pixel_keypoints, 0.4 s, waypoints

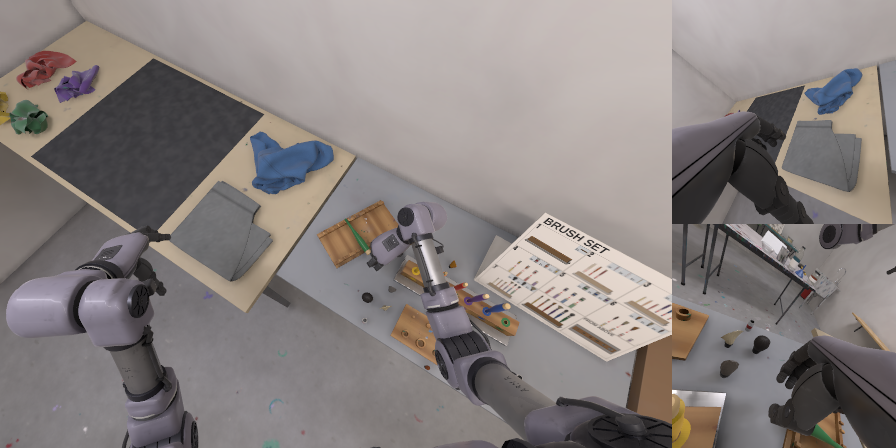R 147 115 844, -1 36 93, -86 47 -19, 29, tips 15 25 124, 22 68 125, 5 69 125, -11 40 66, -27 38 59. L -368 82 575, 0 38 93, 23 90 -37, 96, tips 15 12 123, 26 -105 124, 5 -106 125, -16 -106 122, -40 -102 103. Base. Head -14 68. Camera 1685, 0 -38 -93

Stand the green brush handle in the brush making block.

R529499562532512554517525553t500500500i500500500r500499499l500500500 L284531500325597500325519500 B500500500
